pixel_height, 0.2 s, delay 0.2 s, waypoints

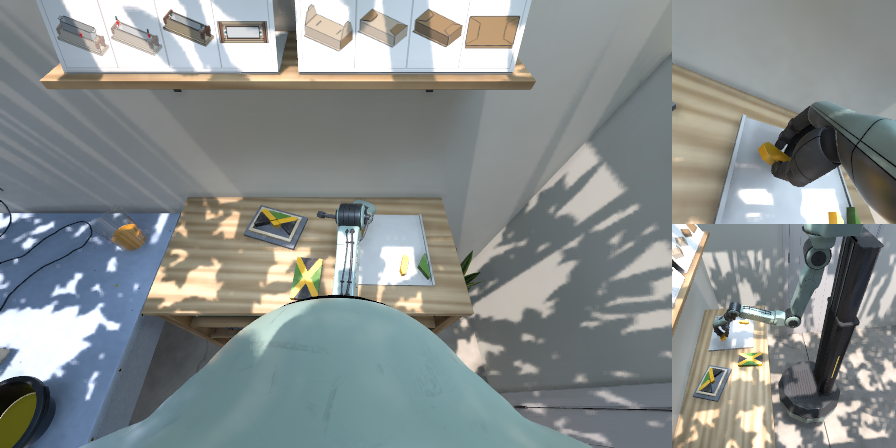R 74 804 529, 0 100 -1, 40 0 92, 18, tips 20 38 149, 31 76 150, 8 74 150, -13 50 71. Base. Head 0 56. Camera 891, 0 83 56, 100 0 0

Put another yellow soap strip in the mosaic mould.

R334224088500491501485t499505499i500497499m500497499r500499501 B500500500 E501500
